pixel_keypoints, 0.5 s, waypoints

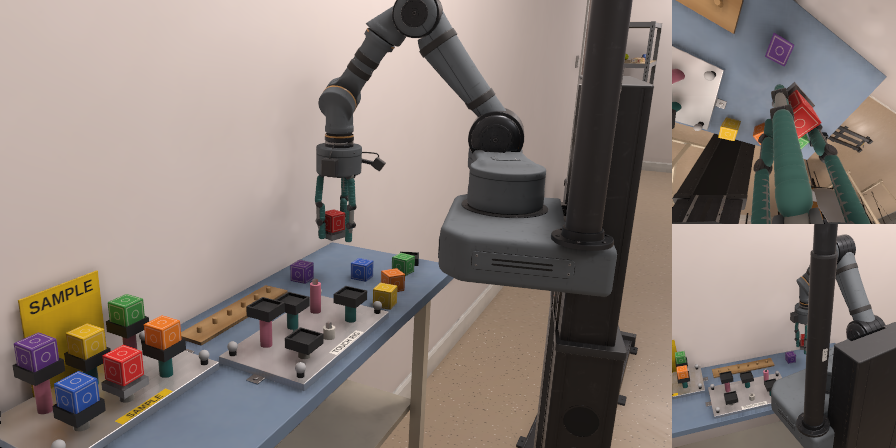R 4 18 1406, -1 95 30, -66 -24 71, 57. Base. Camera 543, 0 -96 -29

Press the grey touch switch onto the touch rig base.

R501467351514560357486549351 B500500500
